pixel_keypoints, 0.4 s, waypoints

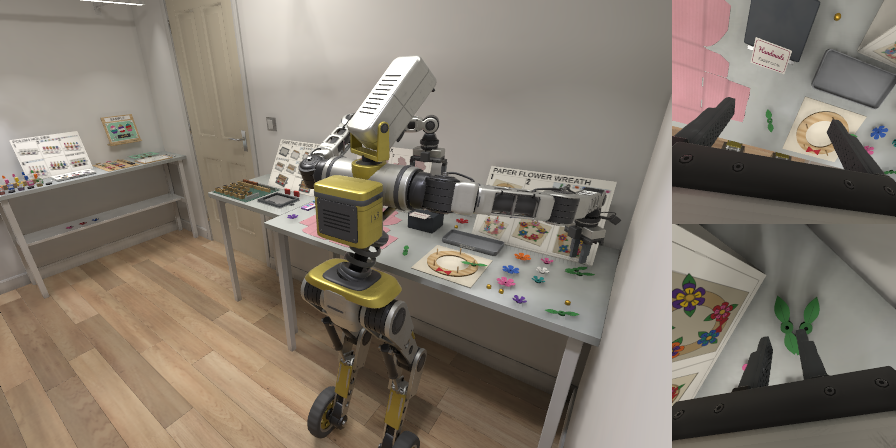R 812 109 1200, 7 91 41, 15 39 -91, 30. L 356 -176 1398, 4 91 40, 83 19 -52, 110. Base. Camera 672, -4 -91 -40

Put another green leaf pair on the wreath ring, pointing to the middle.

R751501502737545501748555501 L591386500606435500574428500 B500500500
